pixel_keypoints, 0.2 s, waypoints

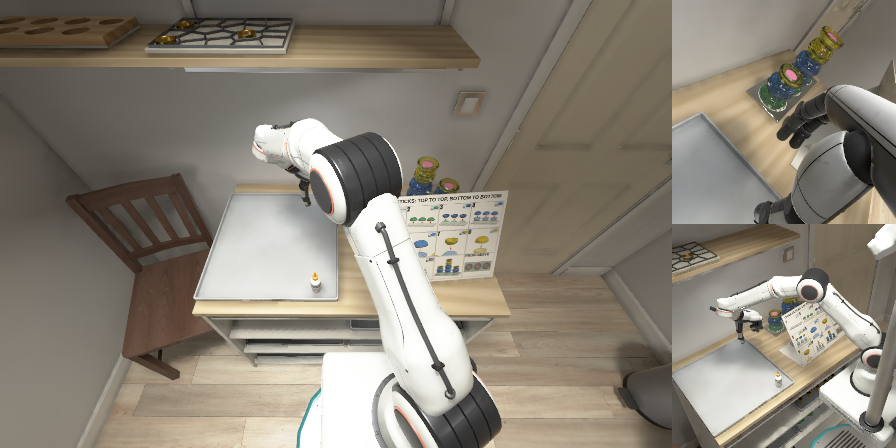R -42 -89 926, 1 63 78, 96 -23 18, 89, tips 21 11 177, 34 122 178, 9 122 178, -14 57 94, -30 55 84. Base. Head 0 50. Camera 828, 0 -64 -77

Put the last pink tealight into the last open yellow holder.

R476425500460470501495462497t500500500i500500500m500500500r500500500l500500500 B500500500 E499500
